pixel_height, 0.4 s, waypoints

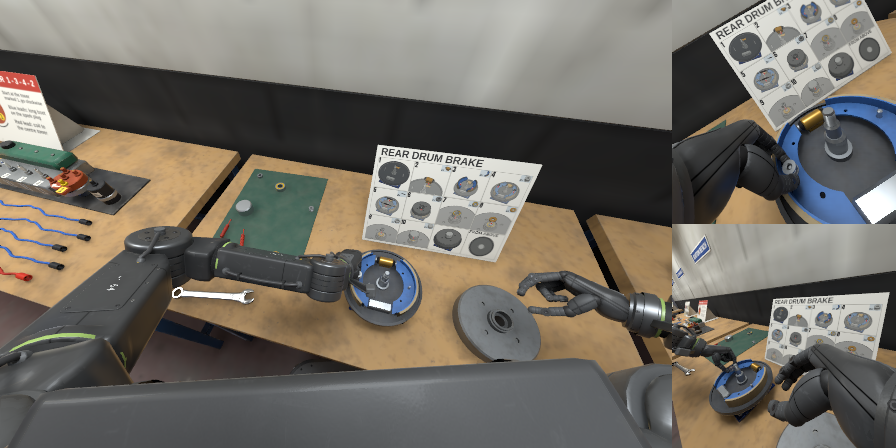R 360 423 127, -76 64 -9, -12 0 99, 19, tips 12 23 104, 20 55 105, 6 55 105, -8 33 56, -18 33 50. L 57 563 239, 23 97 -6, -25 0 -97, 7, tips 13 -25 104, 13 -52 105, 6 -38 52, -9 -36 47, -18 -36 42. Base. Head -3 54. Camera 644, 0 81 58, 100 0 0

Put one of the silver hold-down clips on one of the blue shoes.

R528299221500500500501t500499500i500500500r500500500l500500500 L357272086500500499503t500502500i500498500m500500500r500501500l500500500 B500500500
